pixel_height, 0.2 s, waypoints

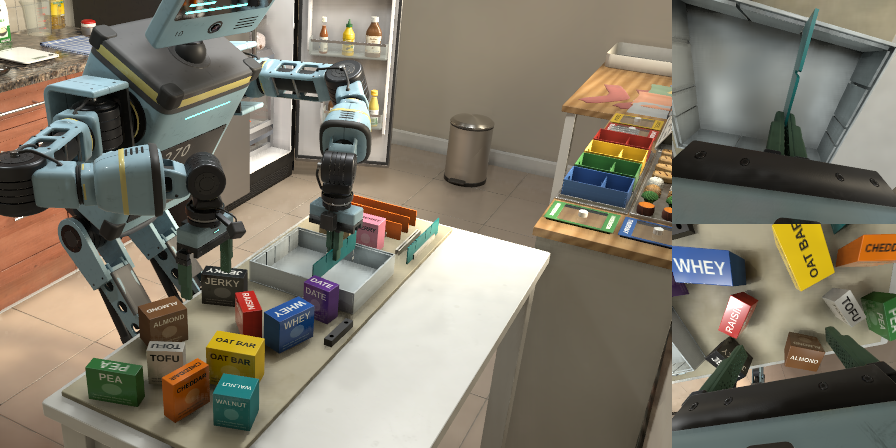R -208 710 1225, 0 100 0, -47 0 -88, 110. L 34 790 1498, 0 100 0, 88 0 -48, 3. Base. Camera 876, 2 43 90, 100 -5 0

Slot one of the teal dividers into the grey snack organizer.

R206278166 L333255080500500500497
